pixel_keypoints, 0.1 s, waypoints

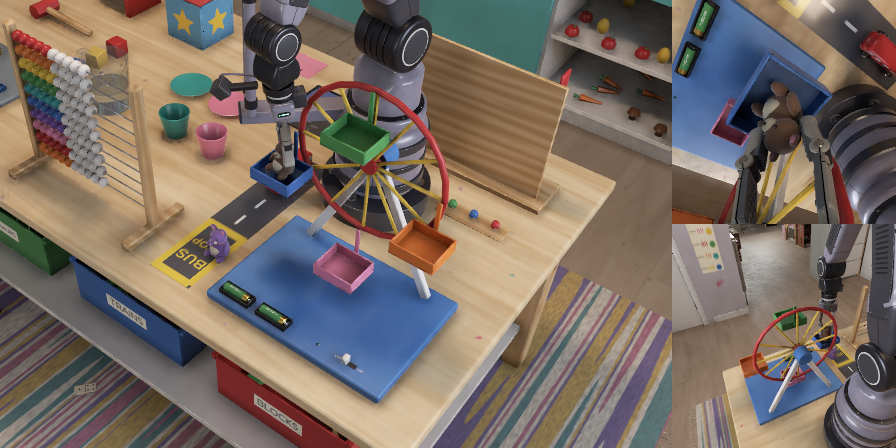R -77 -115 1245, 5 68 73, -23 -70 67, 26. Camera 1008, 6 -73 -68

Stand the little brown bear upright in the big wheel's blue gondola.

R443300505454413499446373509
